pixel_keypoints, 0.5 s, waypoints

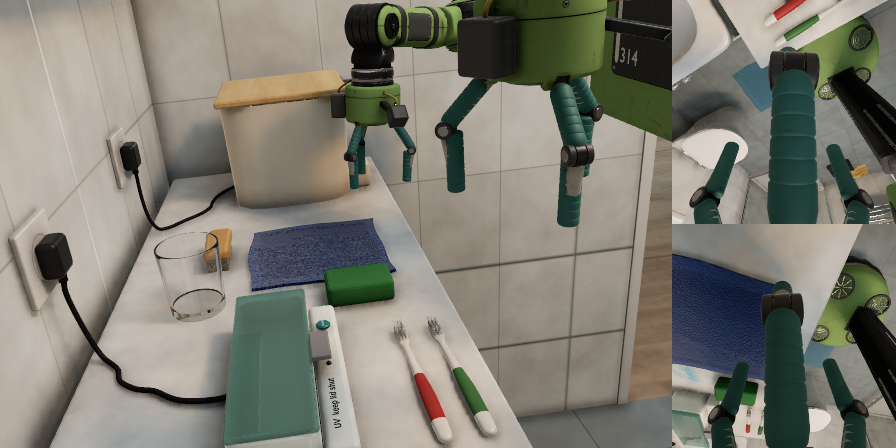R 60 -72 968, 4 95 32, 63 -27 72, 89. L 148 -21 459, 9 92 38, -10 -37 92, 102. Camera 1233, -9 -92 -38

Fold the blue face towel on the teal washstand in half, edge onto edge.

R529353536521468558540457513 L700209500
